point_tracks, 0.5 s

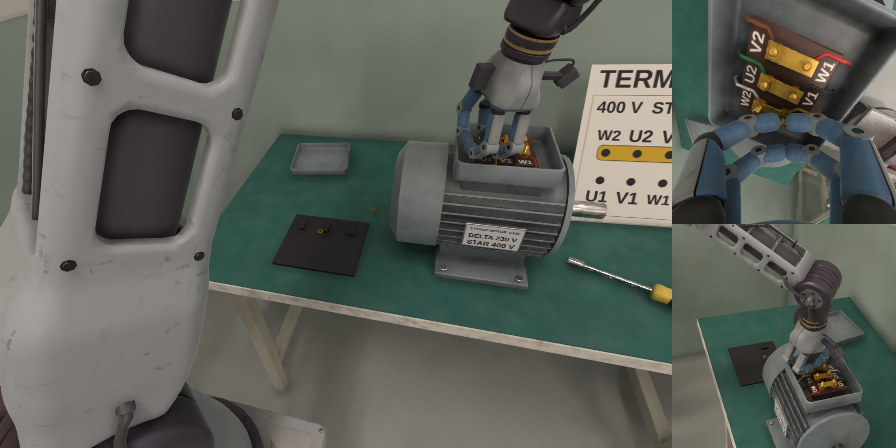R 221 -118 556, -8 64 77, 14 77 -62, 5, tips 19 -11 131, 18 10 130, -18 7 130, -18 -5 129. Base. Camera 535, -7 -73 -68
0: (510.8, 75.1, 0.464)
1: (472.4, 143.1, 0.564)
2: (478.4, 153.0, 0.549)
3: (0.019, -0.011, 0.131)
4: (0.018, 0.010, 0.130)
5: (-0.018, 0.007, 0.130)
6: (-0.018, -0.005, 0.129)
base: (0.000, 0.000, 0.000)

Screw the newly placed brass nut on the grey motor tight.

0: (505.6, 77.7, 0.465)
1: (474.1, 141.7, 0.569)
2: (474.1, 150.2, 0.558)
3: (0.019, -0.007, 0.129)
4: (0.018, 0.003, 0.127)
5: (-0.018, 0.003, 0.128)
6: (-0.018, -0.002, 0.128)
